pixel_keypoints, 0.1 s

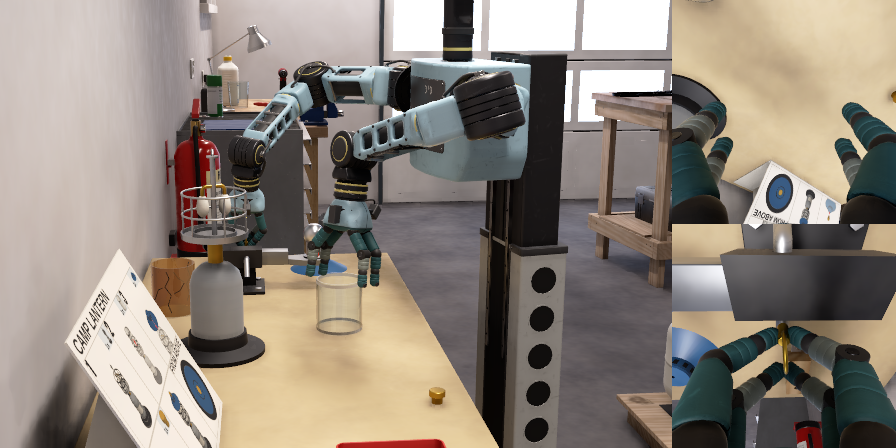R -211 40 2169, -5 92 39, -99 0 -11, 3, tips 18 -10 130, 19 9 131, -19 5 130, -19 -6 130. L 11 89 1643, -10 99 8, 79 13 -60, 99, tips 19 58 131, 19 -57 131, -19 -57 132, -19 57 131. Base. Camera 614, 0 -98 -22

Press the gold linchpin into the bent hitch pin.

R410456500413527500406527501t500514494i500477487m500482490r500518490 L512473500531581501480565499t500499500i500501500r500500500 B500500500
